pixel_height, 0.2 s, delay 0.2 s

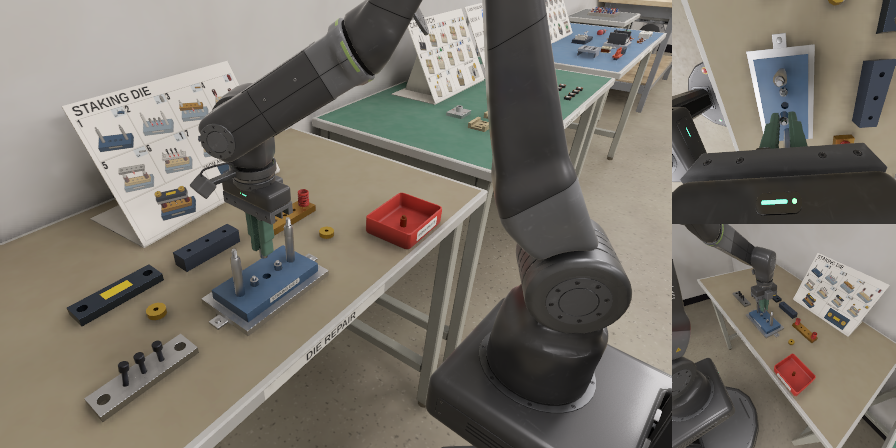R -123 445 621, 1 100 -1, -77 1 64, 12. Base. Camera 544, 0 54 84, 100 0 0

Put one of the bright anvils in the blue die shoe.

R263259066500500501488 B500500500
